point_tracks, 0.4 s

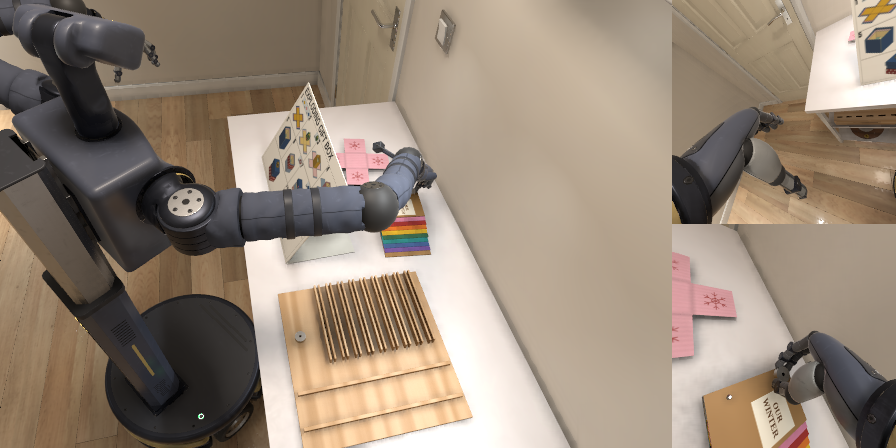R 220 -100 1314, -7 63 78, 64 -57 52, 16, tips 16 30 124, 24 60 125, 6 62 125, -10 43 56, -22 42 51. L -546 -423 1223, -6 63 78, -66 56 -50, 96, tips 15 12 123, 21 -106 124, 4 -106 125, -13 -107 122, -28 -104 102. Base. Camera 1002, 6 -63 -78
0: (418.4, 159.1, 1.220)
1: (406.3, 192.4, 1.305)
2: (413.0, 185.9, 1.323)
3: (0.016, 0.030, 0.124)
4: (0.024, 0.060, 0.125)
5: (0.006, 0.062, 0.125)
6: (-0.010, 0.043, 0.056)
7: (-0.022, 0.042, 0.051)
10: (122.4, 26.4, 1.129)
11: (116.7, 77.1, 1.194)
12: (154.2, 60.9, 1.252)
13: (0.015, 0.012, 0.123)
14: (0.021, -0.106, 0.124)
15: (0.004, -0.106, 0.125)
16: (-0.013, -0.107, 0.122)
17: (-0.028, -0.104, 0.102)
base: (0.000, 0.000, 0.000)

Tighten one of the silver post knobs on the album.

0: (418.0, 160.0, 1.221)
1: (406.9, 191.2, 1.311)
2: (412.3, 188.6, 1.319)
3: (0.017, 0.039, 0.121)
4: (0.023, 0.055, 0.123)
5: (0.006, 0.056, 0.123)
10: (122.5, 26.4, 1.129)
11: (116.8, 77.1, 1.193)
12: (154.3, 60.9, 1.251)
